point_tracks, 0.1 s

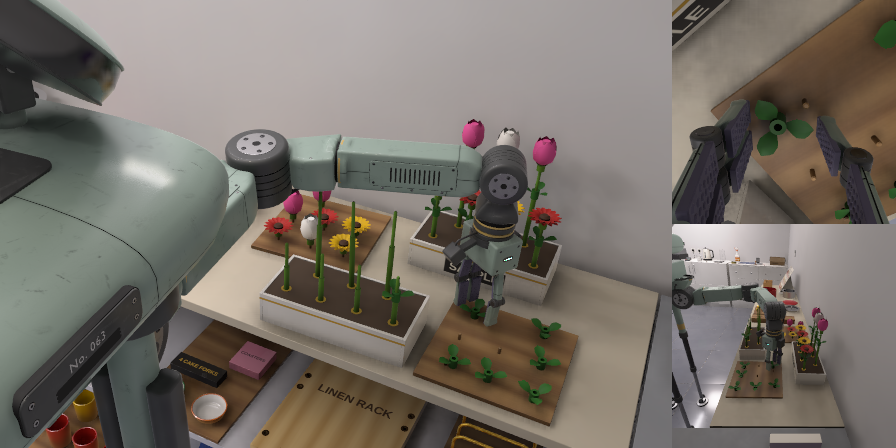R 236 132 1197, -4 83 55, 48 50 -72, 52. Base. Camera 799, 4 -83 -55
0: (489.3, 243.8, 1.131)
1: (464.9, 290.9, 1.223)
2: (491.9, 316.2, 1.171)
base: (0.000, 0.000, 0.000)

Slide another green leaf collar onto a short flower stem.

0: (489.5, 243.8, 1.130)
1: (467.3, 293.0, 1.218)
2: (489.7, 314.0, 1.175)
